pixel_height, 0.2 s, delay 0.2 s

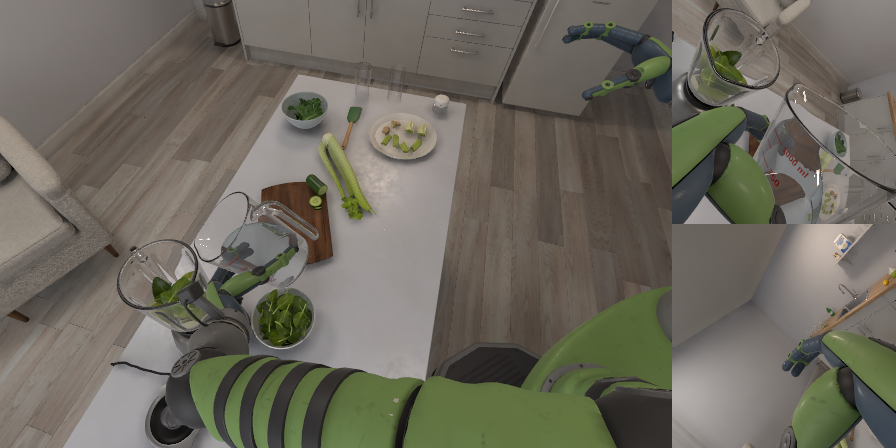R 411 329 553, -99 11 11, 9 -18 98, 118, tips 15 -28 141, 23 110 144, 6 110 144. L -116 511 292, 51 24 83, 76 -59 -29, 102, tips 14 11 145, 22 -106 143, 5 -106 143. Camera 956, 0 82 57, 100 1 0

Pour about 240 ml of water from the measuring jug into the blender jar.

R581062627500500500500 L249254453501500495485t503476501i499523501m501512500
